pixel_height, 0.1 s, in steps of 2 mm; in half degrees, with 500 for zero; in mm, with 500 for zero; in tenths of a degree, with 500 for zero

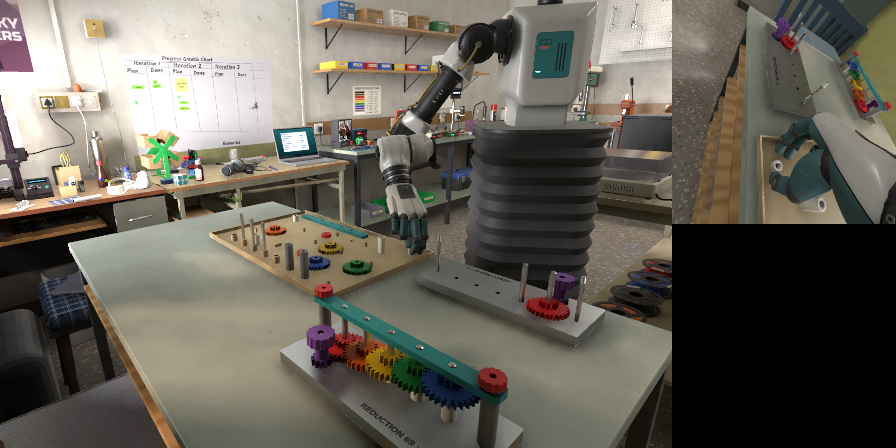R 162 317 840, 0 100 0, 19 0 -98, 24, tips 15 27 124, 23 66 126, 6 67 125, -10 40 66, -21 39 59. Base. Camera 1160, -1 30 95, 100 3 0

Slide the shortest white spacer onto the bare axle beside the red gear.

R411246420500500500499t500500500i500500500m500500500r500500500l500500500
